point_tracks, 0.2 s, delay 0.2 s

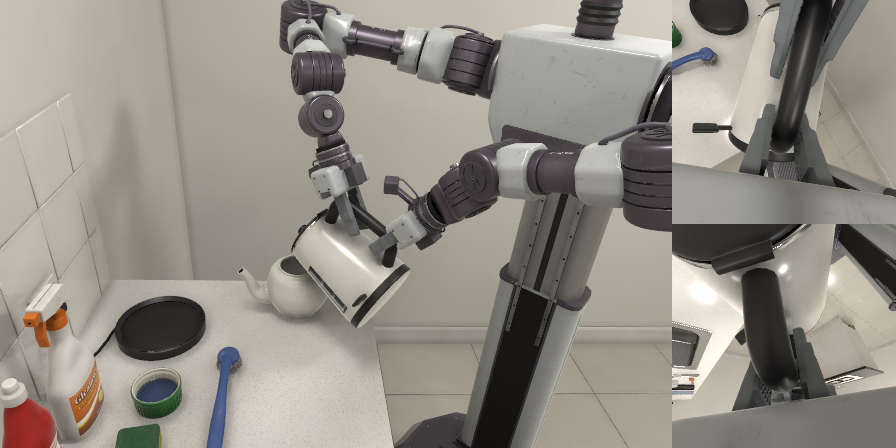R 46 17 951, 32 93 19, 60 -36 71, 24. L 76 42 942, -56 41 72, 61 -39 69, 23. Camera 740, 5 -87 -49
0: (338.9, 171.9, 0.928)
1: (352.8, 236.5, 0.936)
2: (365.9, 227.9, 0.967)
10: (419.5, 218.7, 0.856)
11: (382.0, 240.9, 0.957)
12: (369.4, 250.5, 0.927)

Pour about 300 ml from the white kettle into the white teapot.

0: (336.8, 169.1, 0.928)
1: (355.0, 231.3, 0.942)
2: (361.1, 227.4, 0.957)
10: (418.9, 215.2, 0.854)
11: (378.6, 241.2, 0.947)
12: (372.7, 245.7, 0.933)
